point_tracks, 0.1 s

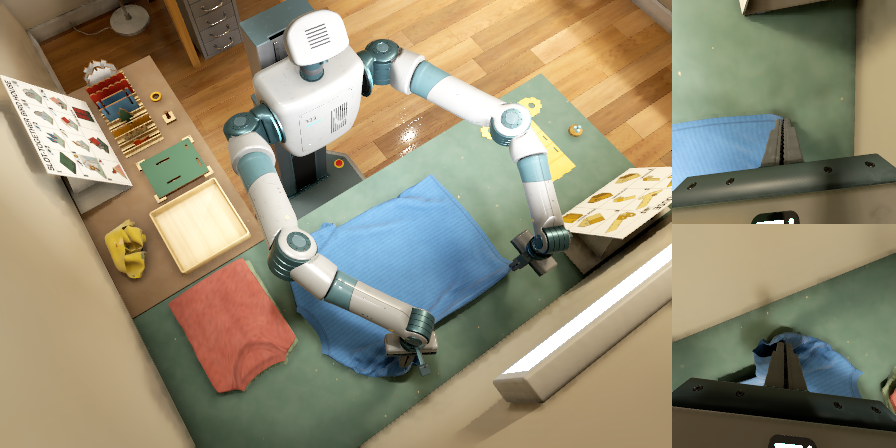R 191 387 1274, 0 57 82, -100 5 -3, 3. L 570 133 1443, -1 35 93, 55 78 -29, 2. Base. Camera 1452, 1 -35 -94
0: (408.6, 345.9, 1.175)
1: (406.9, 360.5, 1.274)
2: (398.9, 360.9, 1.273)
10: (529.4, 253.8, 1.331)
11: (516.3, 267.6, 1.440)
12: (511.6, 261.9, 1.446)
base: (0.000, 0.000, 0.000)

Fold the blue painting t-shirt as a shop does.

0: (411.2, 346.3, 1.171)
1: (409.2, 362.4, 1.267)
2: (401.8, 362.8, 1.267)
10: (529.4, 253.7, 1.331)
11: (516.1, 267.3, 1.440)
12: (511.7, 262.0, 1.446)
